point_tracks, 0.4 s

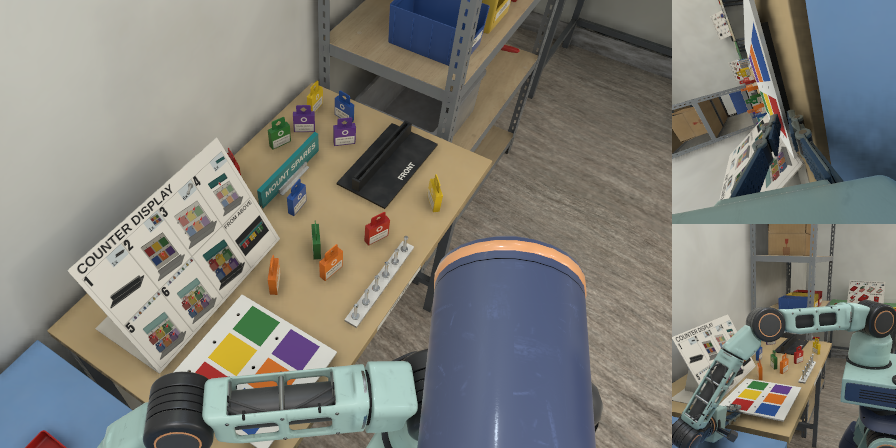R -289 361 1207, 52 -42 74, -18 80 57, 16. Base. Camera 2018, 0 -62 -79
0: (143.0, 447.0, 1.118)
1: (189.3, 399.6, 1.197)
2: (188.6, 410.9, 1.217)
base: (0.000, 0.000, 0.000)

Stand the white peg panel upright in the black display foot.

0: (144.8, 443.0, 1.117)
1: (190.6, 392.9, 1.188)
2: (191.0, 403.3, 1.211)
